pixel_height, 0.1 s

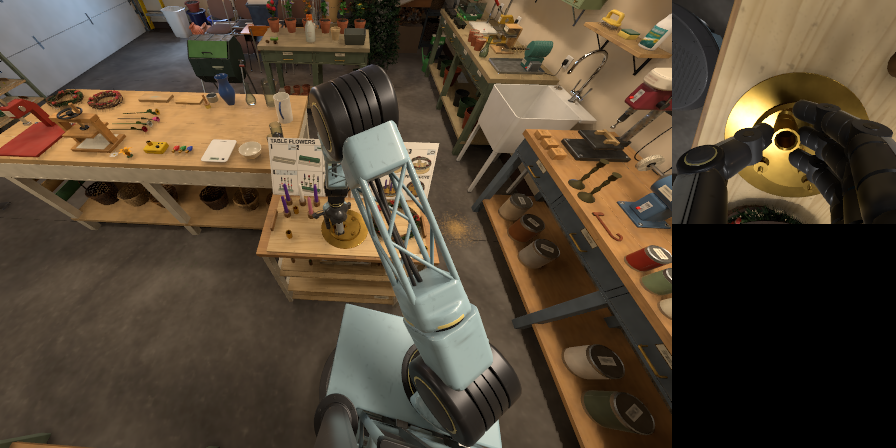R 0 881 582, 0 100 0, -34 0 94, 23, tips 0 -22 176, 30 18 177, 0 24 178, -30 17 177. Camera 964, 0 83 56, 100 0 0

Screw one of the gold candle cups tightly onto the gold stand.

R335226082500558500485t500505499i500500500m500493498r500500500
